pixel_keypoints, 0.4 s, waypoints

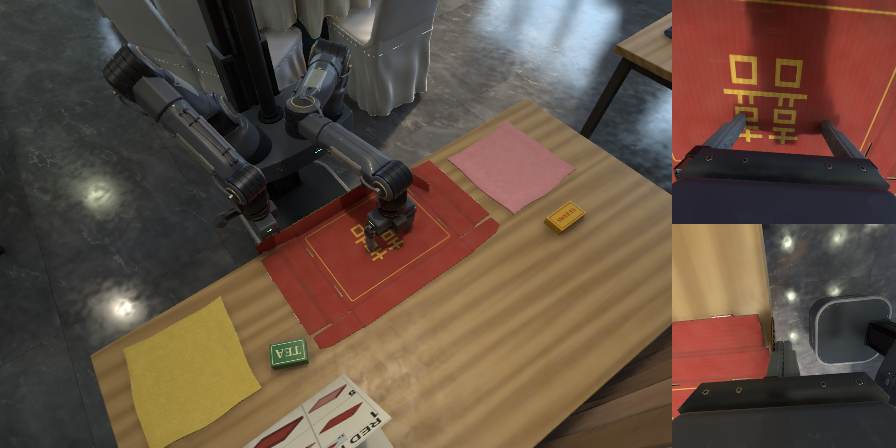R -177 34 1069, 8 54 84, -55 -68 49, 0. L 140 30 1061, 9 55 83, 84 -49 24, 110. Base. Camera 1706, -8 -55 -83

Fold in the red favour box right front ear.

R431499476444543476439532480 L554478508572499507532536507
